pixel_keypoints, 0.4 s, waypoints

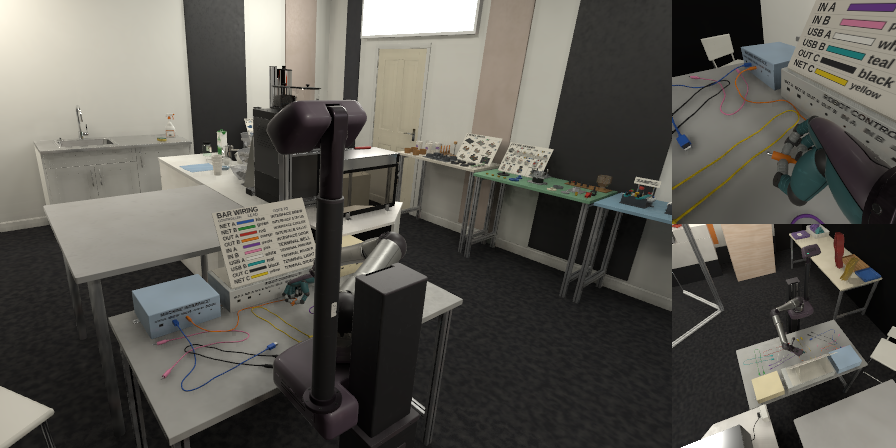R -166 312 1626, -20 95 -23, -96 -14 26, 1, tips 18 35 106, 19 56 108, 6 45 63, -10 43 56, -22 41 51. Base. Camera 901, 4 -94 -34

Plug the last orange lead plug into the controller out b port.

R466573495453615505452614506t502514492i503486491m500499501r501499500l500500500 B500500500
